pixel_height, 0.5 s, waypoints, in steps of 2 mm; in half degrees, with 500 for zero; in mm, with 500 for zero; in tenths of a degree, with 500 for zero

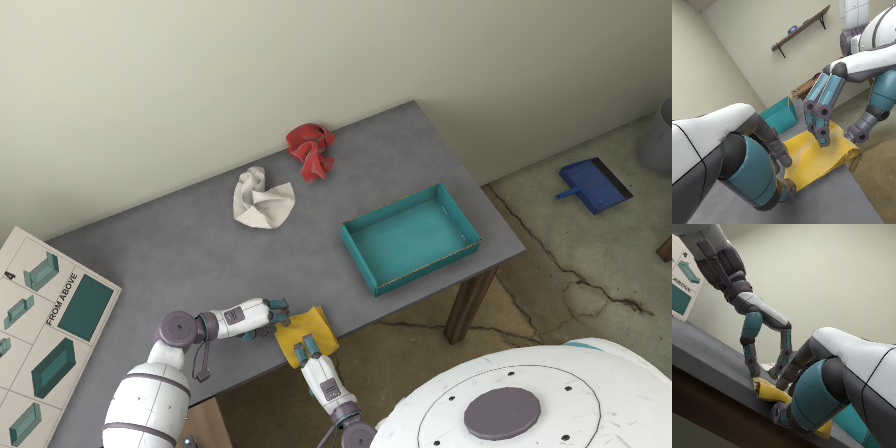R -115 1249 402, -33 64 69, -27 -77 58, 18, tips 21 39 153, 30 77 154, 6 78 154. L -186 1237 472, 42 89 21, -78 46 -41, 18, tips 21 -39 153, 30 -77 155, 6 -77 154. Base. Camera 2007, -3 85 52, 100 4 0

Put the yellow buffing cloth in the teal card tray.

R306356376500500500486t500505500i500491500m500490500 L276323384500500500503t498503500i500500500m500500500 B500500500
